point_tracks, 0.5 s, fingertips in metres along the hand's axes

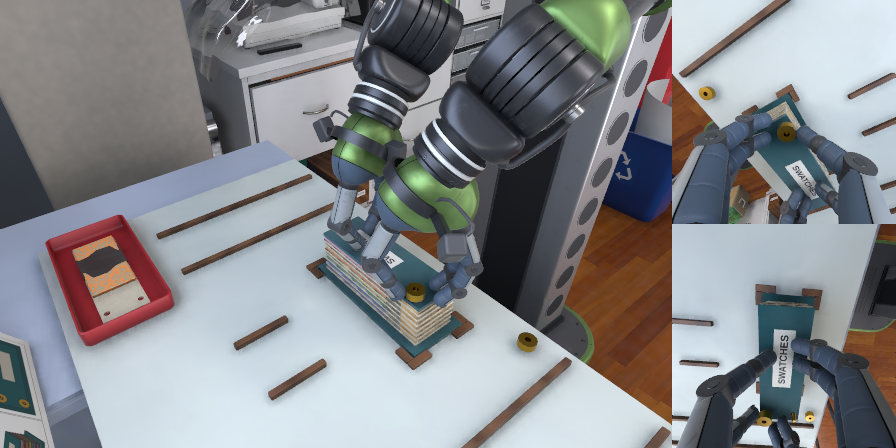R 38 11 571, 3 80 59, 69 -45 57, 16, tips 0 -17 144, 12 16 146, -12 16 146. L 87 66 492, 4 80 60, -100 4 1, 27, tips 0 23 145, 12 -22 147, -12 -21 146. Base. Camera 446, -3 -80 -60
0: (367.2, 143.2, 0.499)
1: (356.5, 239.0, 0.561)
2: (375.5, 225.6, 0.581)
3 thumb: (0.000, -0.017, 0.144)
4 index: (0.012, 0.016, 0.146)
5 middle: (-0.012, 0.016, 0.146)
10: (427.0, 190.3, 0.420)
11: (395.5, 287.0, 0.492)
12: (440.4, 285.2, 0.492)
13 thumb: (0.000, 0.023, 0.145)
14 index: (0.012, -0.022, 0.147)
15 middle: (-0.012, -0.021, 0.146)
base: (0.000, 0.000, 0.000)

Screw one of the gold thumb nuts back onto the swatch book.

0: (367.3, 145.5, 0.502)
1: (355.9, 241.0, 0.562)
2: (376.0, 226.7, 0.584)
4 index: (0.012, 0.017, 0.146)
5 middle: (-0.012, 0.017, 0.146)
10: (425.9, 189.5, 0.420)
11: (395.7, 291.3, 0.487)
12: (436.6, 280.2, 0.498)
